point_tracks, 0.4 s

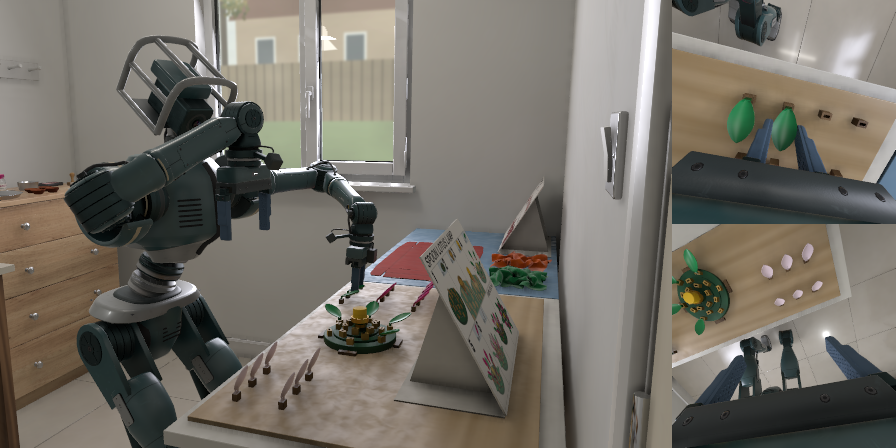R -173 9 1130, 0 99 17, -48 15 -86, 110. L 59 175 1639, -7 98 20, 34 -16 93, 31. Base. Camera 496, 0 -99 -17
0: (243.2, 165.1, 1.109)
1: (264.9, 222.6, 1.186)
2: (223.2, 233.3, 1.073)
10: (359.7, 244.0, 1.615)
11: (359.0, 283.4, 1.662)
12: (353.4, 288.2, 1.615)
base: (0.000, 0.000, 0.000)

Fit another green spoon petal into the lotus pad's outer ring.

10: (359.9, 236.8, 1.611)
11: (358.9, 276.7, 1.656)
12: (354.0, 280.9, 1.613)
